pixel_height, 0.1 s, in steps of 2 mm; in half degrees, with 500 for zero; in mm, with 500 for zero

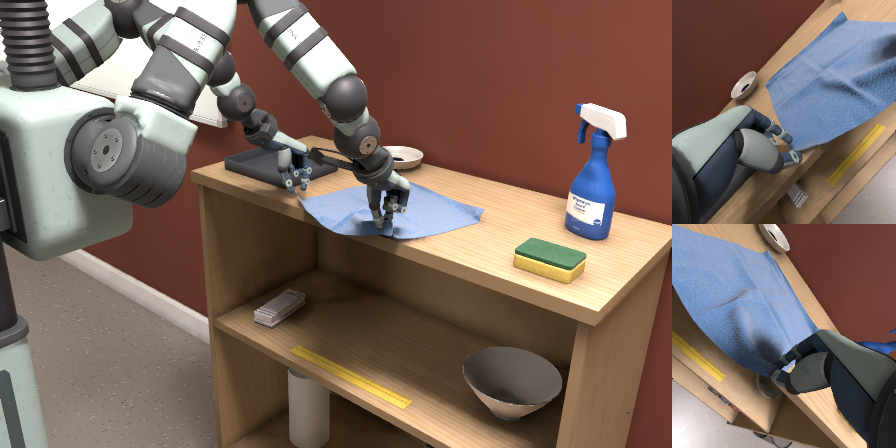R 85 445 1045, -1 100 0, 66 1 75, 0, tips 13 33 103, 14 46 104, 6 38 53, -8 36 47. L -71 442 1217, 13 98 -15, -76 0 -65, 7, tips 12 -26 105, 13 -53 106, 6 -37 63, -8 -34 56. Camera 1361, 0 39 92, 100 -1 0

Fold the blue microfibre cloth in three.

R383222458500500500501t501508497i501492497m500500500r500500500 L303183460499504500509t501507500i500493500m500500500r500500500
